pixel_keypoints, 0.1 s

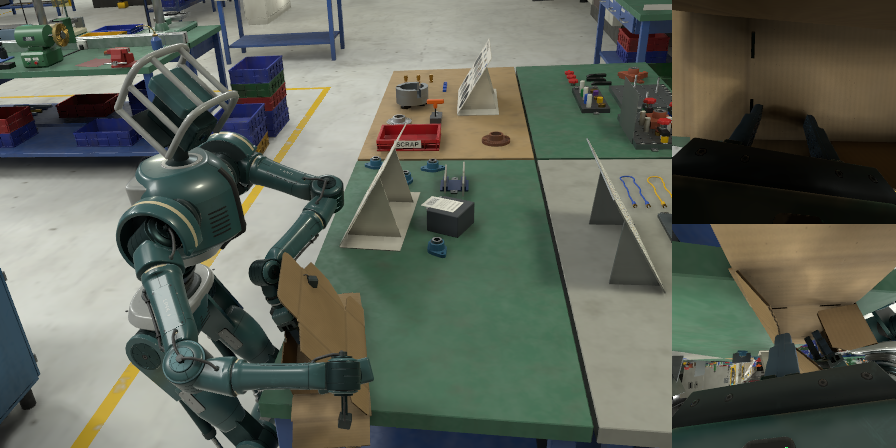R 19 323 1366, 3 23 97, -97 24 -3, 0. L -66 279 1579, 48 80 37, -16 49 -85, 58. Base. Camera 986, -8 -88 -46

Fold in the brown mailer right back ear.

R517717494522716494510720494 L449618500469689499476655503 B500500500
